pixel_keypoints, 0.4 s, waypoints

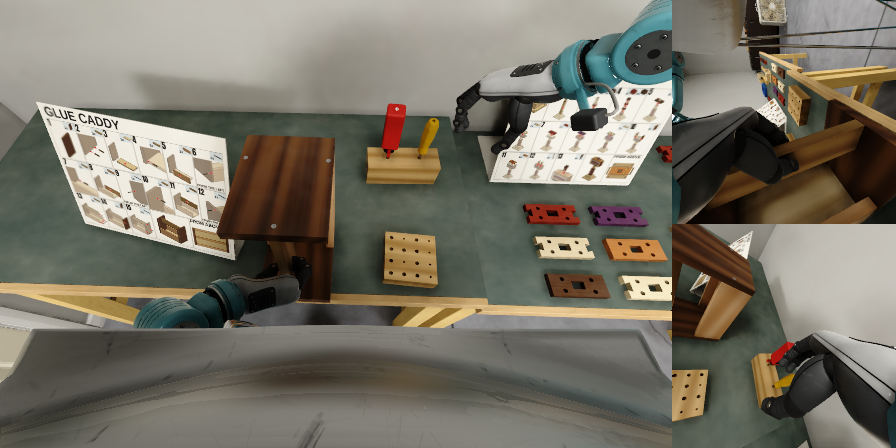R 240 -148 487, 0 47 88, -69 -64 35, 53, tips 15 13 124, 21 81 125, 4 81 125. L -91 77 544, 4 -37 93, -100 -5 2, 11, tips 16 -34 123, 21 -60 125, 5 -60 125. Base. Head 0 62. Camera 1479, 0 -47 -88

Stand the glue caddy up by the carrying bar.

R681265501t500499500i500500500m500500500 L439439483448437499460437500t506458475i499530484m500516492 B500500500
